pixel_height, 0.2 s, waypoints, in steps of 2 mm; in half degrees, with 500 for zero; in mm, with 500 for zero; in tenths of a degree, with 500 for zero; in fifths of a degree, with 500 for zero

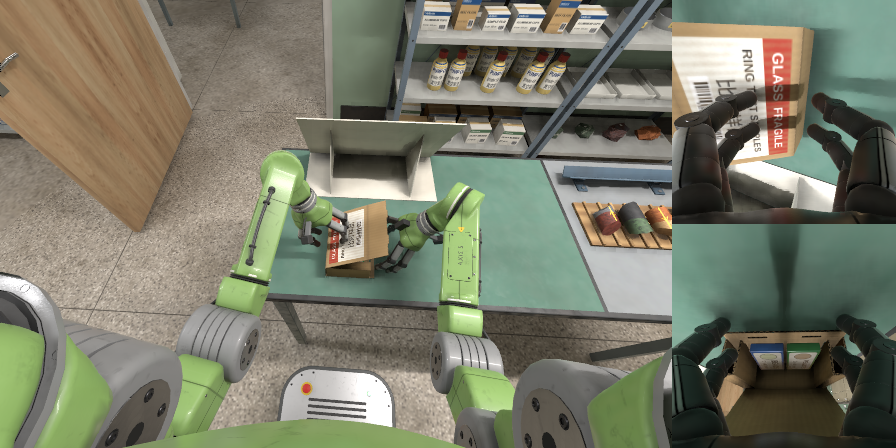R 131 708 363, -53 85 3, -5 0 -100, 102, tips 18 -59 147, 18 58 147, -18 59 147, -18 -59 147. L -17 653 370, 34 94 -2, -94 34 6, 52, tips 18 34 146, 18 -34 147, -18 -34 147, -18 34 147. Base. Head 4 58. Camera 1597, 0 85 53, 100 0 0

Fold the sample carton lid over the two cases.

R399243454500500500501t500500500i500500500m500500500r500500500 L330236468500500501499t500500500i500501500m500499501r500500500 B500500500
